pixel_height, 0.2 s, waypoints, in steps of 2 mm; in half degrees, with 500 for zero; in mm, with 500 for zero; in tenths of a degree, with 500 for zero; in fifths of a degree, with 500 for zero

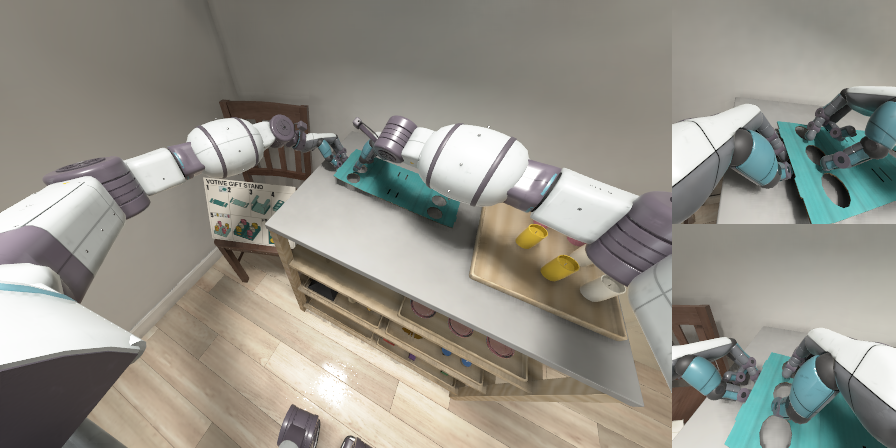R 87 480 647, -43 87 24, 48 0 88, 22, tips 21 28 153, 22 88 155, 9 54 93. L 28 516 677, 63 69 -35, -48 0 -87, 0, tips 21 -46 153, 24 -71 155, 8 -55 93. Base. Head 22 52. Camera 1375, 0 79 62, 100 0 0

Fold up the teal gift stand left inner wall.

R359165439500500500501t500500501i500500500m500500500 L343164429t497502501i500500500m499500500 B500500500 E499500
